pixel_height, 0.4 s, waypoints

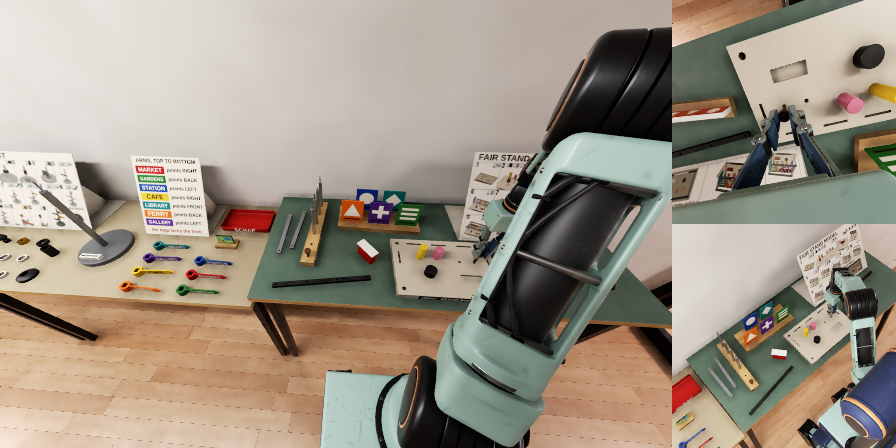R 440 540 410, 2 100 2, -100 2 7, 18. Base. Camera 618, 0 72 70, 100 0 0

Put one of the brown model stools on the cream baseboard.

R480253071500500500491 B500500500
